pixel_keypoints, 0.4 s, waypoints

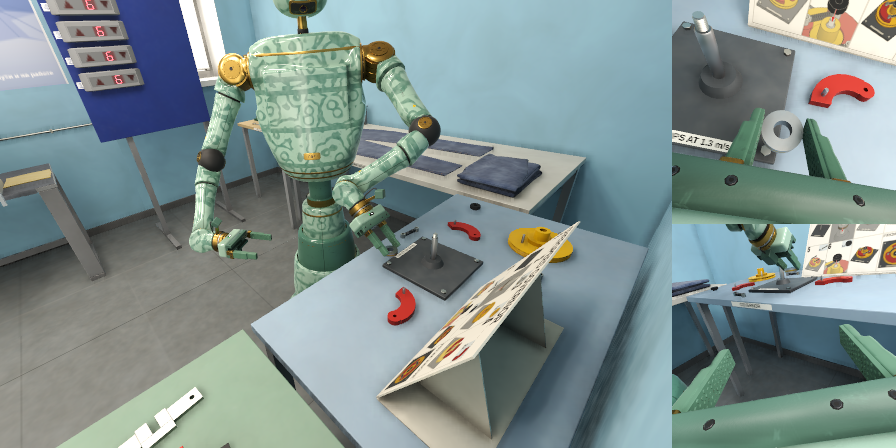R -243 72 1006, 98 9 -16, -18 44 -88, 110. L 154 67 880, 58 79 -18, -72 40 -57, 41. Base. Camera 590, -7 -86 -50

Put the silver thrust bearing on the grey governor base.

R391526500 L578445483603496496607492470 B500500500
